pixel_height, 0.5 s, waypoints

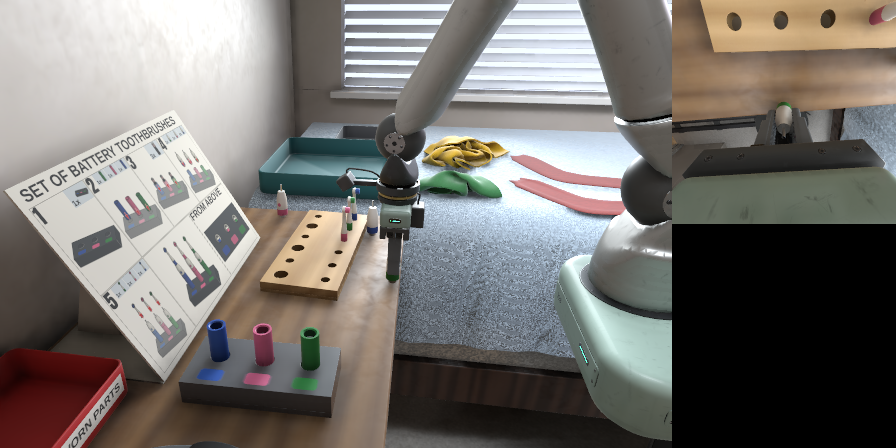R 98 430 746, 0 100 0, 17 0 99, 22. Base. Camera 467, 0 43 90, 100 1 0

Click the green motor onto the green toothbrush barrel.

R386256066500517500478 B500500500
